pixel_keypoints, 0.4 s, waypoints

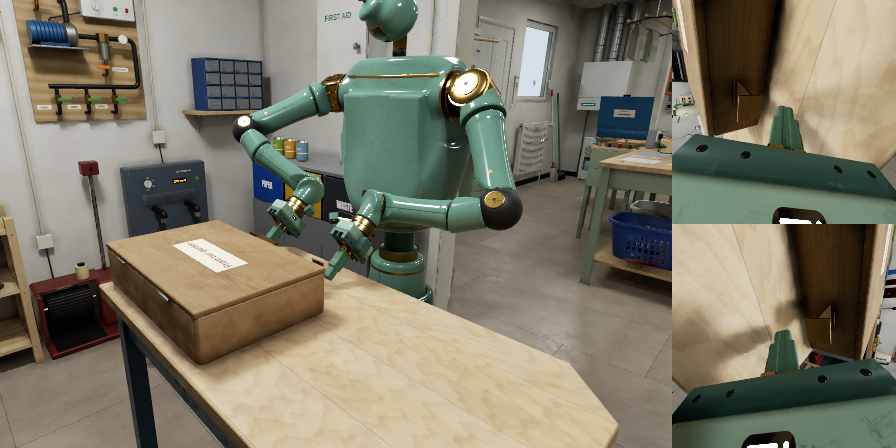R -192 59 1179, -57 76 -31, -46 -61 -65, 0. L -15 116 1000, -56 76 -31, 46 60 65, 0. Base. Camera 438, 1 -95 -30

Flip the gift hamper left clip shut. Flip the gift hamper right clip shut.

R450483490 L516516488490579488485572488 B500500500
